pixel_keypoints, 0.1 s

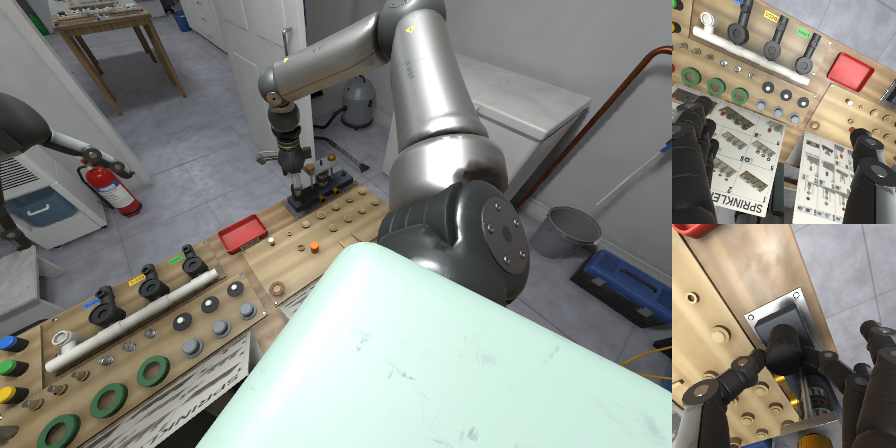R -127 -120 777, 0 62 79, -28 -75 59, 29, tips 0 -25 145, 23 78 145, 0 22 146, -23 78 145. L -387 -38 358, 0 62 79, 54 -66 52, 126, tips 0 76 145, 23 -74 147, 0 -74 147, -23 -74 147. Camera 622, 0 -62 -79

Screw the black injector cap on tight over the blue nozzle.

R454395500460447505459437494t500512496i500500500m500483494r500499500 L146344501286419500175510500
